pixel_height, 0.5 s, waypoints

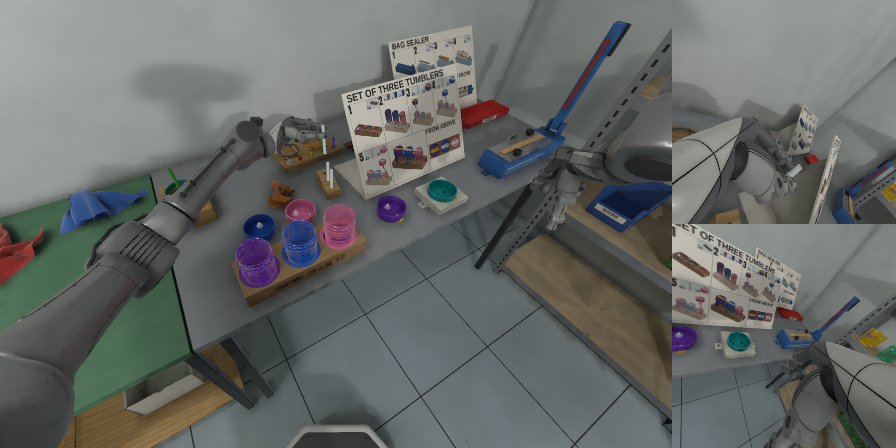R 394 383 388, 0 100 0, 34 0 94, 96, tips 9 -5 134, 26 107 136, 7 107 135, -11 43 71. L -43 434 722, 98 17 6, 6 0 -100, 4, tips 17 -39 135, 26 -59 136, 7 -59 136, -11 -44 64. Base. Camera 607, 0 75 66, 100 0 0

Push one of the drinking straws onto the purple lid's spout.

R544203224500501500500t500500500i500500500m500500500r500499500 L320126192500500500496t501493498i500503500m500503498r500500500 B500500499
